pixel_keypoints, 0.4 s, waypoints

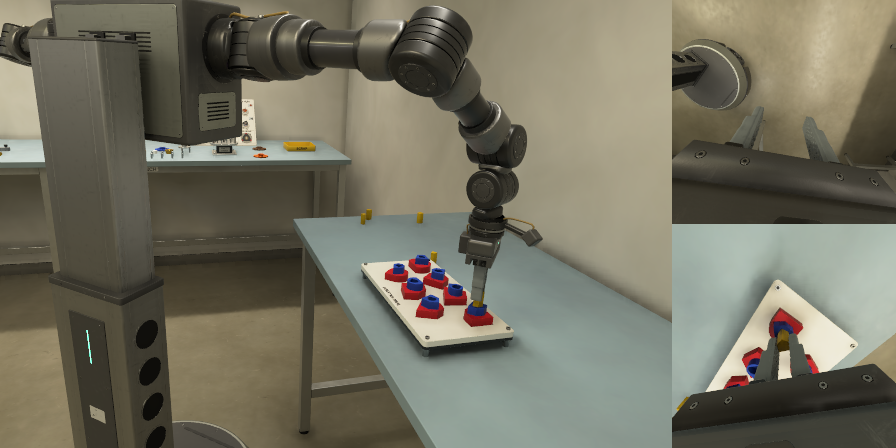R 276 132 963, -4 95 31, -43 26 -87, 15. L -714 -187 1609, -5 95 31, -12 -31 94, 56. Base. Camera 1357, 4 -95 -31

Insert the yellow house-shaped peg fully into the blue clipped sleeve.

R647521503640602501638611506 L277357499284409500277416500 B500500500
